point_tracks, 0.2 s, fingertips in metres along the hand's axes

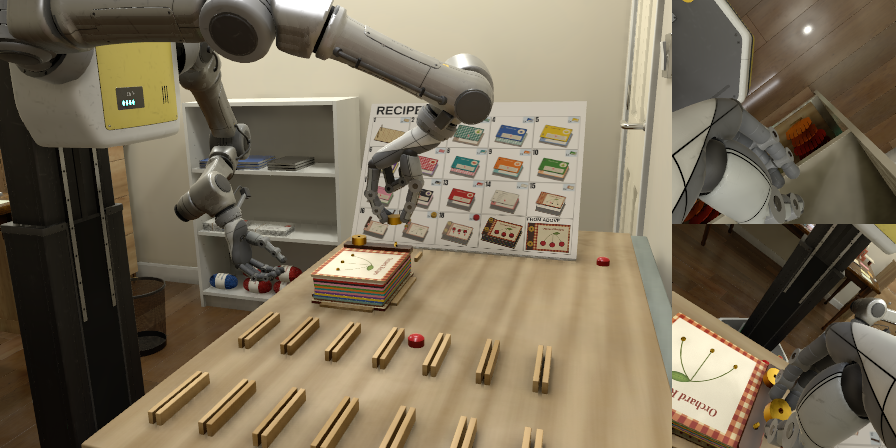R 97 -17 1001, 4 97 25, -89 -8 44, 16, tips 16 35 134, 25 67 135, 7 67 135, -11 47 60. L -134 95 1434, 89 39 -25, 29 -89 -35, 14, tips 16 -36 134, 25 -66 136, 6 -66 135, -11 -67 131. Base. Camera 1198, -4 -97 -25
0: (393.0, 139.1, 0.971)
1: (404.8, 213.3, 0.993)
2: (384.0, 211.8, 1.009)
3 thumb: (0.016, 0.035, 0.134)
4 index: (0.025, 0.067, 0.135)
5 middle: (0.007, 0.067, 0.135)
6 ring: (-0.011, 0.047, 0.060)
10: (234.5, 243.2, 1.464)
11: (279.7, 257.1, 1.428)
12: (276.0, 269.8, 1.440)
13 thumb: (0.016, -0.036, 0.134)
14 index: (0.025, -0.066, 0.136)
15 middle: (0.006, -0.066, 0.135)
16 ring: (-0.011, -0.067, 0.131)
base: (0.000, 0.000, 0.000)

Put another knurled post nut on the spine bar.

0: (393.7, 145.0, 0.972)
1: (401.0, 218.7, 0.998)
2: (388.4, 217.7, 1.007)
3 thumb: (0.014, 0.048, 0.130)
4 index: (0.024, 0.061, 0.133)
5 middle: (0.007, 0.060, 0.132)
6 ring: (-0.011, 0.046, 0.060)
10: (234.5, 243.2, 1.464)
11: (279.7, 257.2, 1.428)
12: (276.0, 269.8, 1.440)
